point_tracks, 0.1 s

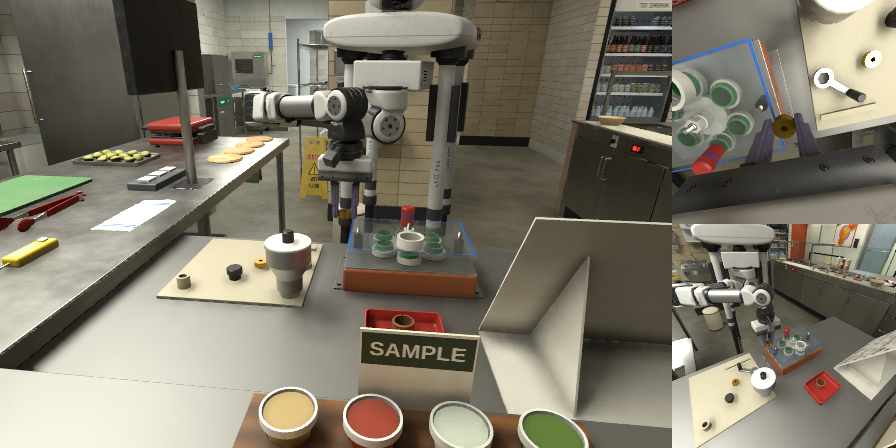R 19 -26 889, -1 93 36, -99 -6 12, 29. Base. Camera 418, 1 -93 -36
0: (345.0, 155.9, 0.846)
1: (355.1, 211.5, 0.886)
2: (332.8, 210.3, 0.892)
base: (0.000, 0.000, 0.000)

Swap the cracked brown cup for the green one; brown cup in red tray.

0: (371.1, 152.6, 0.834)
1: (377.7, 208.6, 0.878)
2: (359.7, 208.7, 0.876)
